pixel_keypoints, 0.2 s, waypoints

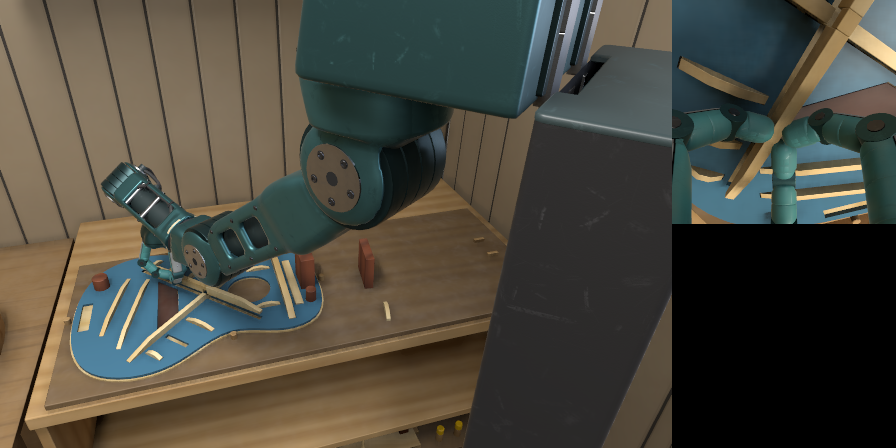R -334 114 1019, -3 90 44, -49 38 -79, 6, tips 0 -17 136, 7 4 136, -8 5 134. Base. Camera 665, 0 -85 -52

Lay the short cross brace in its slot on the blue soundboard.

R330507502341582500334589505t500510493i494491493m499497500 B500500500
